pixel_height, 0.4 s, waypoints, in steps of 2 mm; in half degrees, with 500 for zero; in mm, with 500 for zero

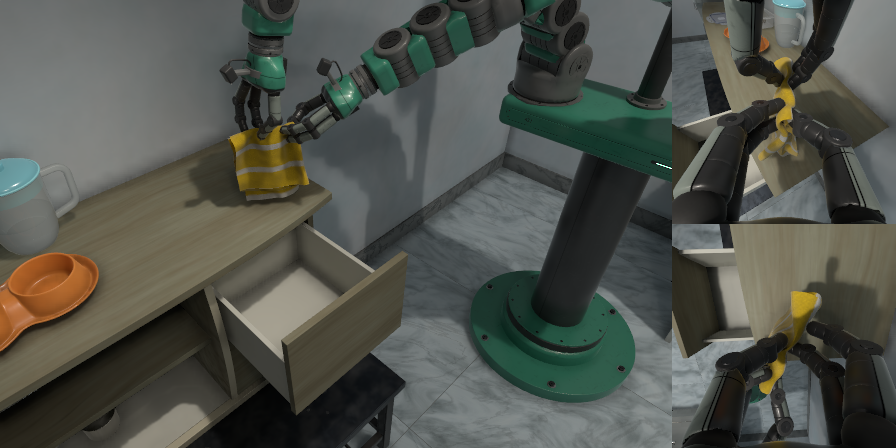R -149 438 804, -17 98 -8, -70 -6 71, 7, tips 0 -4 143, 12 32 146, -12 9 148. L -95 446 825, -85 48 -22, -27 -3 96, 0, tips 0 8 146, 12 -7 147, -12 -7 147. Camera 1407, -1 64 77, 100 2 0

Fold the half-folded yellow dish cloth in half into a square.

R260131485500500500493t500507496i500500500m500486495 L290129480500501499500t500481490i500515493m500515493
